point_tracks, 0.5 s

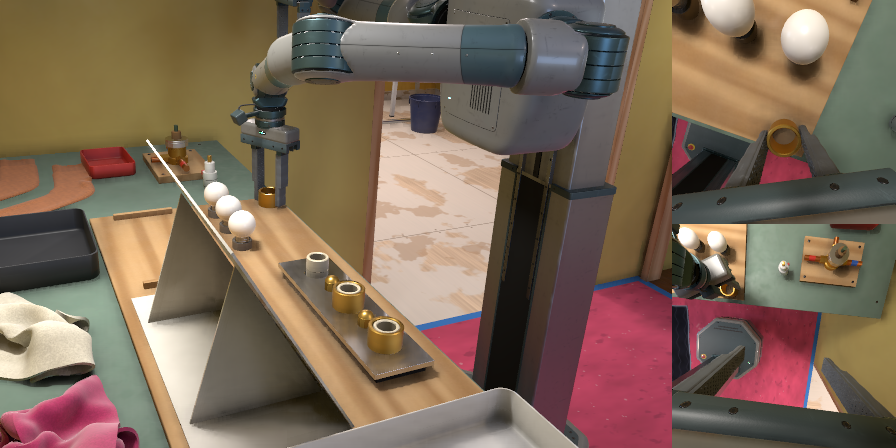R -105 -404 1628, -4 92 39, -39 -37 84, 128. L -147 -60 1511, -4 92 39, -81 -25 52, 50. Base. Camera 567, 4 -92 -39
0: (291.9, 2.0, 1.582)
1: (301.8, 59.7, 1.566)
2: (281.0, 49.6, 1.691)
10: (268.9, 144.0, 1.465)
11: (257.0, 192.5, 1.530)
12: (281.0, 199.9, 1.493)
base: (0.000, 0.000, 0.000)

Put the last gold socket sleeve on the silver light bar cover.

0: (291.9, 2.0, 1.582)
1: (301.8, 59.7, 1.566)
2: (281.1, 49.6, 1.690)
10: (268.8, 123.8, 1.447)
11: (257.8, 174.1, 1.510)
12: (280.0, 180.5, 1.476)
